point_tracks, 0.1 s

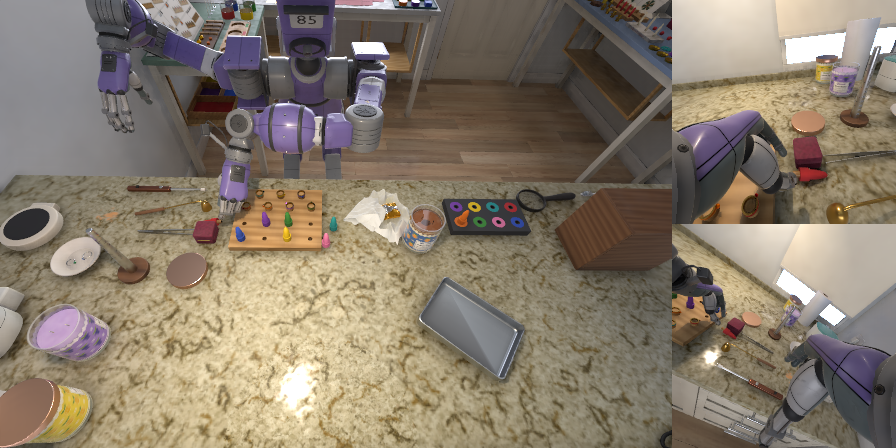R -509 -285 775, -3 58 81, -7 81 -58, 96, tips 15 -12 123, 21 106 124, 4 106 125, -13 107 122. L -300 -39 786, -47 60 65, -26 -80 55, 15, tips 15 -25 124, 15 -68 125, 7 -43 74, -10 -40 66. Base. Camera 694, 4 -58 -82
0: (110.9, 65.7, 0.677)
1: (147.2, 99.6, 0.809)
2: (126.9, 126.6, 0.741)
3: (0.015, -0.012, 0.123)
4: (0.021, 0.106, 0.124)
5: (0.004, 0.106, 0.125)
6: (-0.013, 0.107, 0.122)
10: (231.5, 175.9, 0.709)
11: (219.9, 202.9, 0.796)
12: (220.5, 213.3, 0.777)
13: (0.015, -0.025, 0.124)
14: (0.015, -0.068, 0.125)
15: (0.007, -0.043, 0.074)
16: (-0.010, -0.040, 0.066)
base: (0.000, 0.000, 0.000)

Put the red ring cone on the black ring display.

0: (110.9, 65.7, 0.677)
1: (147.2, 99.7, 0.809)
2: (127.0, 126.6, 0.741)
10: (232.0, 178.9, 0.716)
11: (219.9, 205.5, 0.803)
12: (220.6, 215.7, 0.783)
13: (0.015, -0.026, 0.124)
